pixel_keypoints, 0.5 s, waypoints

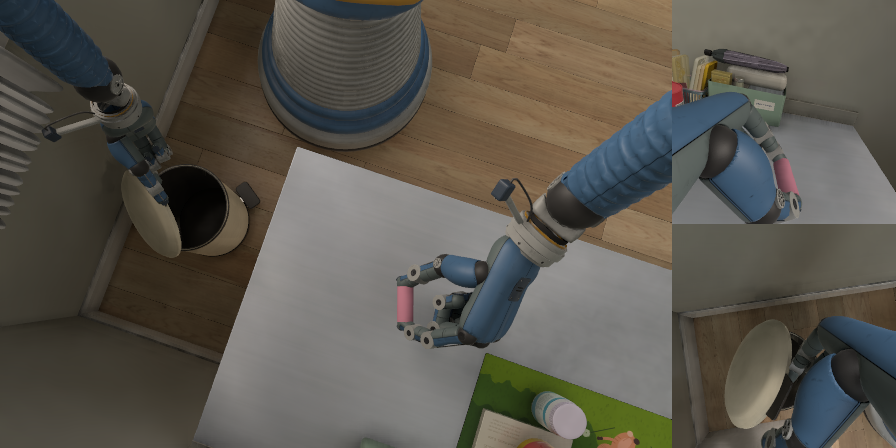R -415 -89 1088, 31 77 56, -41 -42 81, 55, tips 26 19 198, 26 130 199, 11 70 119, -18 65 106. L 126 139 807, -69 14 71, 1 -98 20, 25, tips 26 -38 198, 28 -107 200, 11 -70 104, -19 -67 93. Camera 1659, 1 -12 -99

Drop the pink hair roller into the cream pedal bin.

R293374500323451497320433503t500500500i500501501m500500499r500500499 L561538485507542486505567485t501489498i501510498m500498498r500499498
